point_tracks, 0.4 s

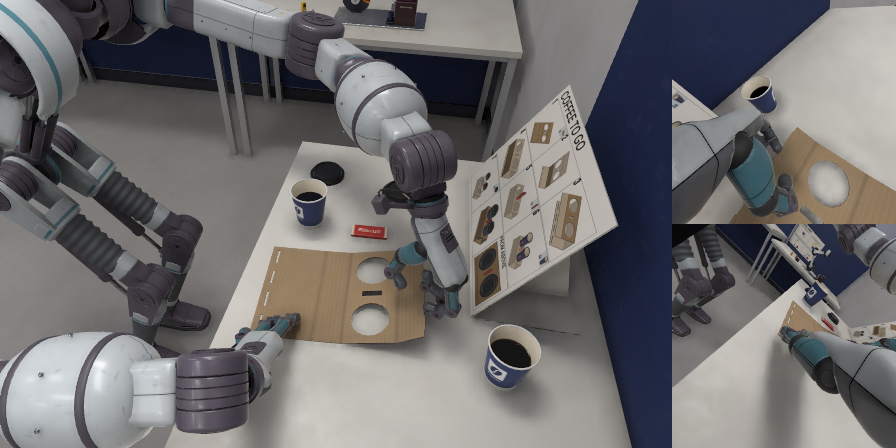R -109 274 775, 14 74 66, 19 -67 71, 35, tips 72 128 92, 38 177 119, 7 190 125. L 135 130 830, -32 66 68, -75 -62 24, 24, tips 24 -28 134, 25 -89 136, 8 -55 93. Camera 1521, 0 -72 -69
0: (249.7, 348.5, 0.695)
1: (263.8, 405.5, 0.755)
2: (273.4, 374.4, 0.794)
3: (0.072, 0.128, 0.092)
4: (0.038, 0.177, 0.119)
5: (0.007, 0.190, 0.125)
10: (444.4, 255.3, 0.749)
11: (402.0, 288.8, 0.836)
12: (421.5, 305.0, 0.825)
13: (0.024, -0.028, 0.134)
14: (0.025, -0.089, 0.136)
15: (0.008, -0.055, 0.093)

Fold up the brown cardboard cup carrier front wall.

0: (251.6, 348.6, 0.702)
1: (264.9, 403.7, 0.762)
2: (272.3, 381.5, 0.792)
4: (0.038, 0.177, 0.120)
5: (0.005, 0.180, 0.136)
10: (409.4, 229.1, 0.719)
11: (378.4, 270.2, 0.809)
12: (398.7, 284.4, 0.796)
14: (0.025, -0.085, 0.134)
15: (0.008, -0.054, 0.093)
